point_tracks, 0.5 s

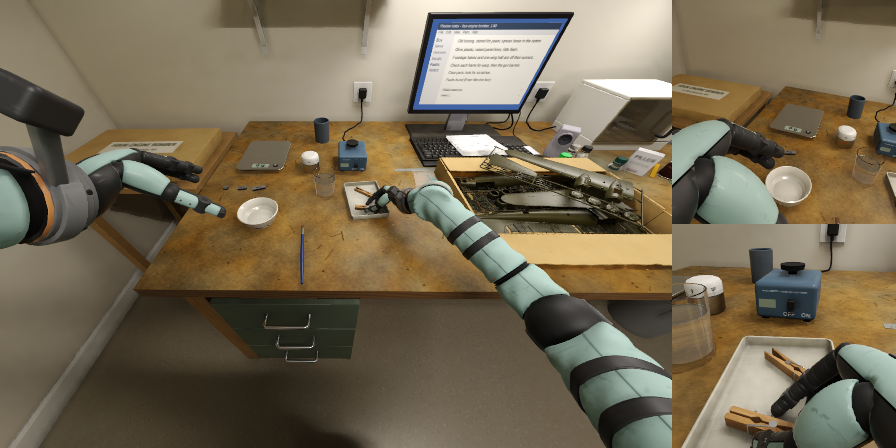R 95 -52 655, -70 42 58, 14 -71 69, 8, tips 13 24 105, 13 54 106, 5 37 59. L -162 -43 274, 59 14 80, 62 56 -55, 81, tips 13 10 103, 18 -89 104, 3 -89 105. Camera 451, 0 -69 -72
0: (403.5, 183.6, 0.586)
1: (367.4, 208.3, 0.645)
2: (367.8, 202.0, 0.665)
3: (0.013, 0.024, 0.105)
4: (0.013, 0.054, 0.106)
5: (0.005, 0.037, 0.059)
10: (42.9, 149.2, 0.179)
11: (215.6, 209.9, 0.246)
12: (191.6, 170.6, 0.302)
13: (0.013, 0.010, 0.103)
14: (0.018, -0.089, 0.104)
15: (0.003, -0.089, 0.105)

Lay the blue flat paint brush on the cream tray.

0: (411.5, 169.2, 0.554)
1: (372.7, 197.0, 0.612)
2: (372.9, 189.9, 0.634)
3: (0.013, 0.022, 0.105)
4: (0.013, 0.056, 0.106)
5: (0.005, 0.037, 0.061)
10: (43.1, 149.0, 0.179)
11: (215.6, 209.9, 0.247)
12: (191.6, 170.5, 0.302)
